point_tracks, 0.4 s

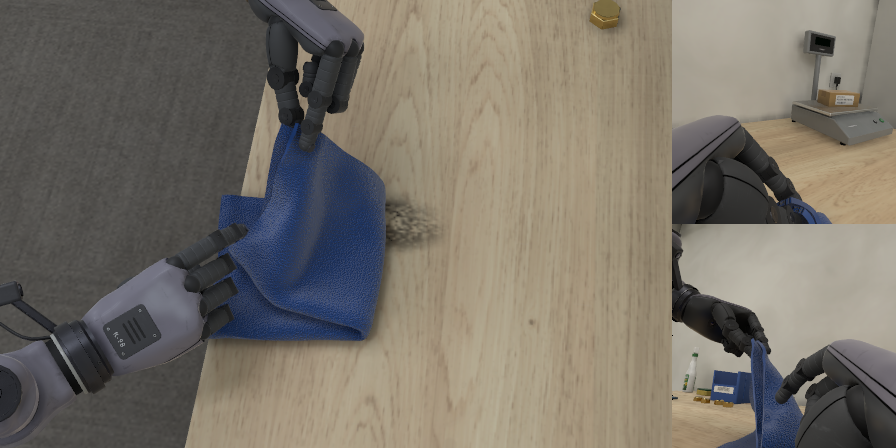R -111 31 1019, 52 -33 79, 69 -39 -61, 39, tips 15 9 125, 24 83 126, 5 43 74, -11 40 66, -27 37 59. L -28 -80 987, -8 98 20, -88 -16 44, 0, tips 13 -38 126, 21 -54 127, 5 -45 63, -12 -43 55, -28 -40 51. Base. Camera 918, -2 -54 -84
0: (126.6, 307.6, 0.924)
1: (194.2, 268.7, 1.037)
2: (234.4, 244.5, 1.001)
3: (0.015, 0.009, 0.125)
4: (0.024, 0.083, 0.126)
5: (0.005, 0.043, 0.074)
6: (-0.011, 0.040, 0.066)
7: (-0.027, 0.037, 0.059)
10: (313.7, -5.7, 0.963)
11: (293.4, 131.0, 0.991)
12: (313.0, 133.9, 0.982)
13: (0.013, -0.038, 0.126)
14: (0.021, -0.054, 0.127)
15: (0.005, -0.045, 0.063)
16: (-0.012, -0.043, 0.055)
17: (-0.028, -0.040, 0.051)
base: (0.000, 0.000, 0.000)

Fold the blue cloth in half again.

0: (126.3, 307.9, 0.924)
1: (193.6, 269.0, 1.038)
2: (234.1, 244.7, 1.001)
4: (0.024, 0.084, 0.126)
7: (-0.027, 0.037, 0.058)
10: (326.8, -13.9, 0.953)
11: (302.4, 123.4, 0.983)
12: (322.5, 126.9, 0.975)
13: (0.016, -0.056, 0.120)
14: (0.019, -0.037, 0.120)
15: (0.005, -0.044, 0.063)
16: (-0.012, -0.042, 0.056)
